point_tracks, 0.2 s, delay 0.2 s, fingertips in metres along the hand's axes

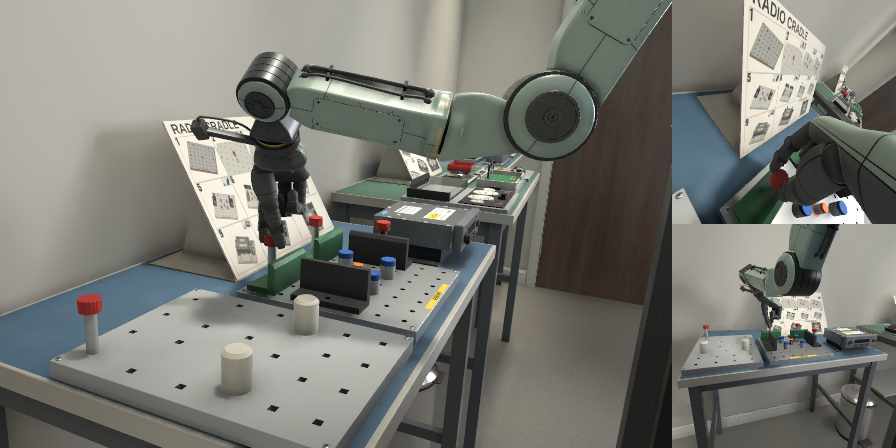R -102 17 880, -2 97 24, 7 -24 97, 0, tips 5 42 149, 36 67 150, 8 54 83, -13 50 74. Base. Camera 1157, 5 -97 -24
0: (271.5, 159.0, 0.851)
1: (270.6, 235.0, 0.870)
2: (272.9, 231.8, 0.889)
3 thumb: (0.005, 0.042, 0.149)
4 index: (0.036, 0.067, 0.150)
5 middle: (0.008, 0.054, 0.083)
6 ring: (-0.013, 0.050, 0.074)
base: (0.000, 0.000, 0.000)

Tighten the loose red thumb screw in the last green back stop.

0: (271.6, 159.0, 0.852)
1: (270.8, 234.9, 0.871)
2: (273.1, 231.7, 0.890)
3 thumb: (0.022, 0.052, 0.146)
4 index: (0.027, 0.057, 0.145)
6 ring: (-0.013, 0.050, 0.075)
